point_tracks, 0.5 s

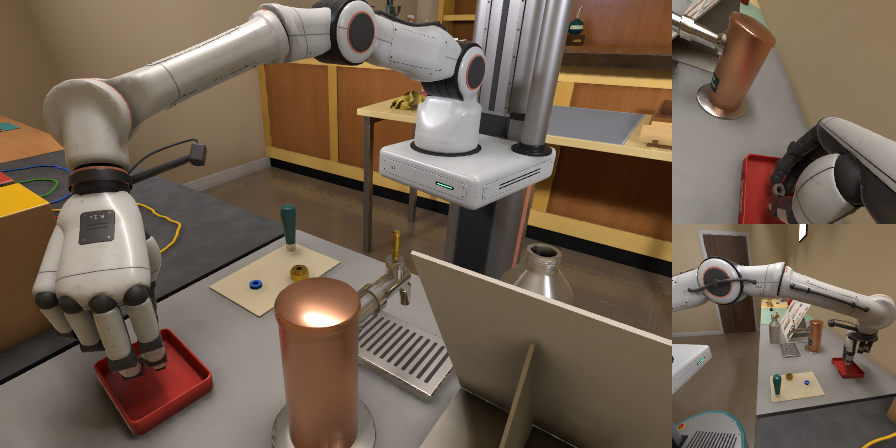R -230 154 512, 2 89 45, 27 43 -86, 11, tips 21 48 177, 34 81 178, 9 80 178, -14 60 82, -31 59 74. Base. Camera 415, -2 -89 -45
0: (122.5, 265.7, 0.458)
1: (148.1, 340.6, 0.525)
2: (145.2, 358.0, 0.499)
3: (0.021, 0.048, 0.177)
4: (0.034, 0.081, 0.178)
5: (0.009, 0.080, 0.178)
6: (-0.014, 0.060, 0.082)
7: (-0.031, 0.059, 0.074)
base: (0.000, 0.000, 0.000)

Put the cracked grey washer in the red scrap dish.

0: (129.6, 288.6, 0.470)
1: (153.1, 362.2, 0.532)
2: (151.4, 373.8, 0.515)
3: (0.023, 0.054, 0.175)
4: (0.033, 0.076, 0.176)
5: (0.009, 0.078, 0.177)
6: (-0.014, 0.060, 0.081)
7: (-0.030, 0.058, 0.075)
